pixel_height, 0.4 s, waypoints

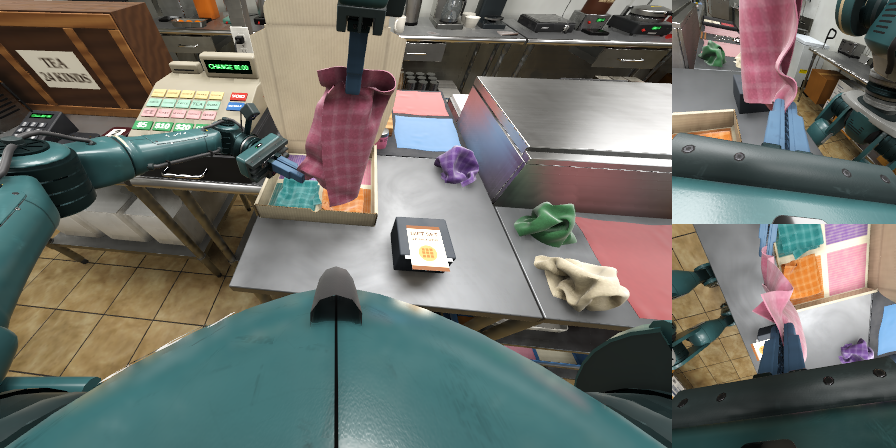R 25 126 353, -5 99 12, 10 -12 99, 3. L -74 307 369, 86 11 -51, -51 0 -86, 2. Base. Head 0 52. Camera 496, 0 79 62, 100 0 0

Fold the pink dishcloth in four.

R357099350493499523499 L284159227515491529498 B500500500 E499499
